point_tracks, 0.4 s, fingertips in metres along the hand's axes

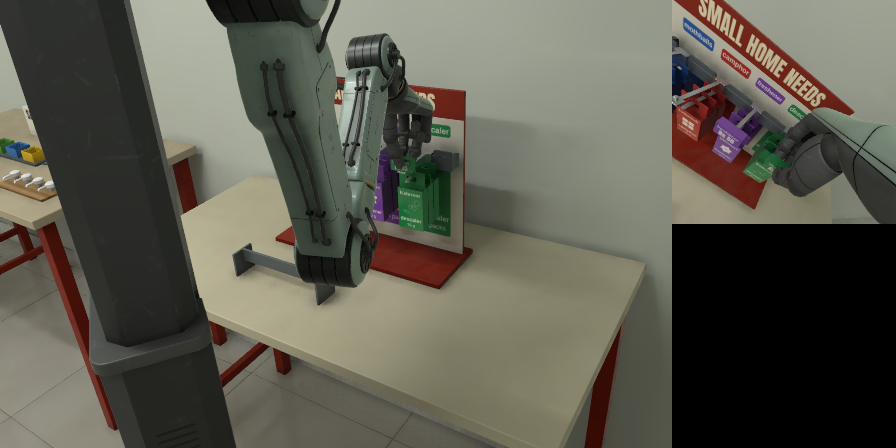R 133 -133 1222, 9 87 48, 56 -44 70, 8, tips 19 41 148, 30 69 150, 7 68 150, -13 52 67. Base. Camera 1522, -9 -88 -47
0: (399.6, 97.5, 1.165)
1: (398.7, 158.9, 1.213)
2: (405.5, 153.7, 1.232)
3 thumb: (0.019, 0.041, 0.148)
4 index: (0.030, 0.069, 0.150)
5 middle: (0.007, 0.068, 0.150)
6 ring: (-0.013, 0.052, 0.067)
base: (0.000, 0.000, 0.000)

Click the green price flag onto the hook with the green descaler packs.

0: (399.7, 97.2, 1.166)
1: (399.6, 157.9, 1.215)
2: (404.5, 154.3, 1.229)
3 thumb: (0.022, 0.062, 0.141)
4 index: (0.028, 0.058, 0.146)
5 middle: (0.007, 0.058, 0.145)
